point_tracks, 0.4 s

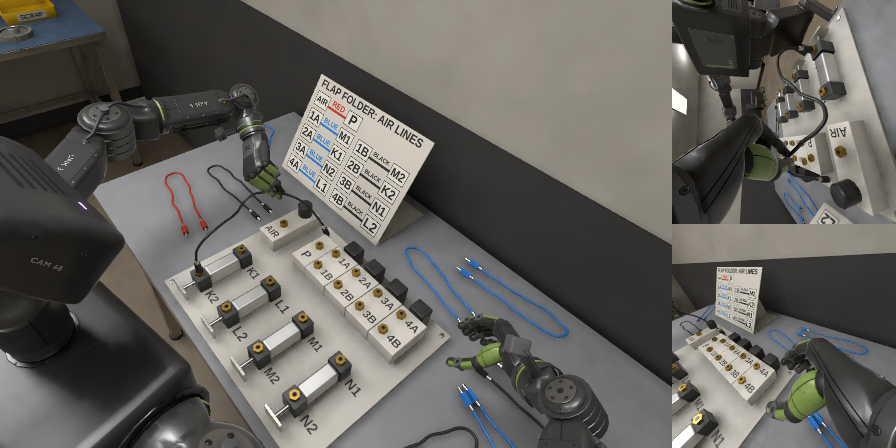R 218 210 749, -64 26 73, 47 -61 63, 60, tips 15 10 125, 21 84 125, 4 85 125, -12 85 122, -28 87 110. L -134 -75 1001, 62 66 43, 25 -68 69, 0, tips 15 -40 125, 16 -54 126, 6 -45 63, -10 -43 56, -22 -41 51. Base. Camera 826, 6 -70 -71
0: (525.0, 339.0, 0.662)
1: (452.4, 361.7, 0.724)
2: (465.5, 325.6, 0.775)
3: (0.015, 0.010, 0.125)
4: (0.021, 0.084, 0.125)
5: (0.004, 0.085, 0.125)
6: (-0.012, 0.085, 0.122)
7: (-0.028, 0.087, 0.110)
10: (241.1, 153.5, 0.950)
11: (279.1, 188.3, 1.008)
12: (276.1, 193.6, 0.994)
13: (0.015, -0.040, 0.125)
14: (0.016, -0.054, 0.126)
15: (0.006, -0.045, 0.063)
16: (-0.010, -0.043, 0.056)
17: (-0.022, -0.041, 0.051)
base: (0.000, 0.000, 0.000)

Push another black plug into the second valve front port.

0: (525.0, 339.0, 0.662)
1: (452.3, 361.7, 0.724)
2: (465.5, 325.6, 0.774)
10: (242.7, 149.8, 0.941)
11: (281.0, 185.0, 0.999)
12: (278.1, 190.4, 0.985)
13: (0.016, -0.053, 0.120)
14: (0.019, -0.039, 0.120)
16: (-0.011, -0.043, 0.056)
17: (-0.021, -0.041, 0.051)
